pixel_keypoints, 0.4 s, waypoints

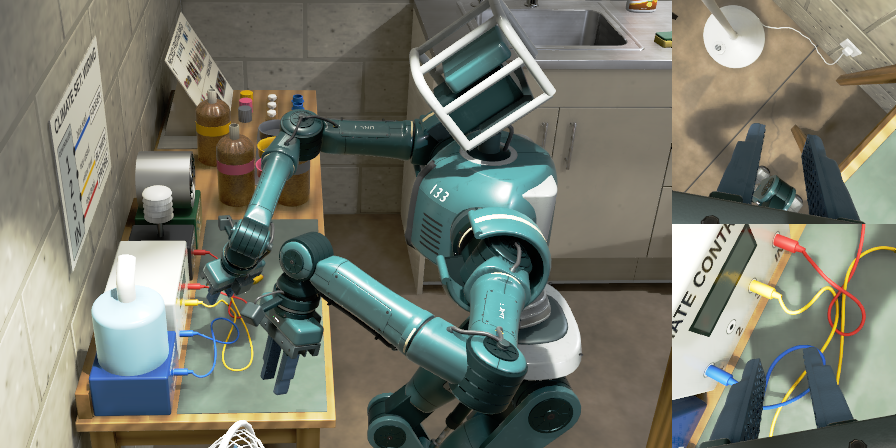R -227 138 1823, -34 54 77, 77 -31 56, 30. L -91 233 1394, -24 90 37, -53 -44 72, 30. Base. Camera 1162, 2 -86 -51

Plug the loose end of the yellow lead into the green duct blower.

R399528538386570547410568536 L456626500 B500500500
